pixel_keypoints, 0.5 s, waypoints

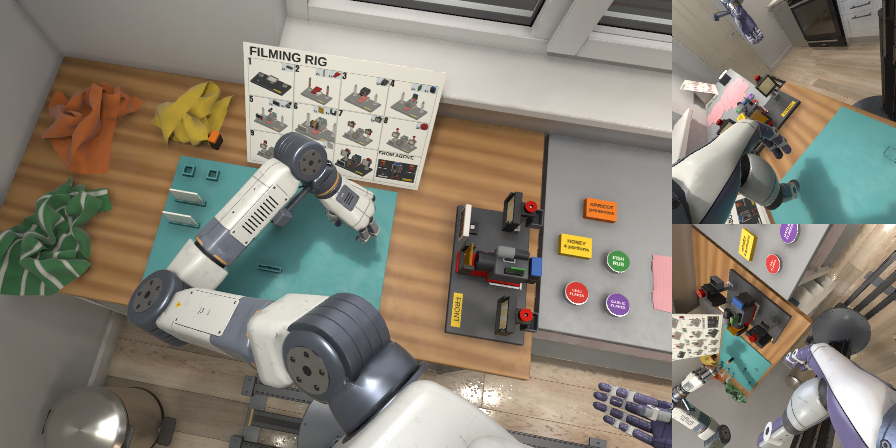R 458 282 812, -94 -33 7, 4 8 100, 96, tips 15 -12 123, 21 106 124, 4 106 125, -13 107 122, -28 104 102. L 27 8 1009, 1 31 95, -88 -45 16, 37, tips 15 -21 124, 24 -73 126, 6 -73 125, -10 -40 66, -21 -39 59. Base. Camera 1139, 0 -31 -95

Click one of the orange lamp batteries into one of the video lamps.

R854800500 L437428558430453551457470553t500500500i500500500m501500500r500500500l500500500
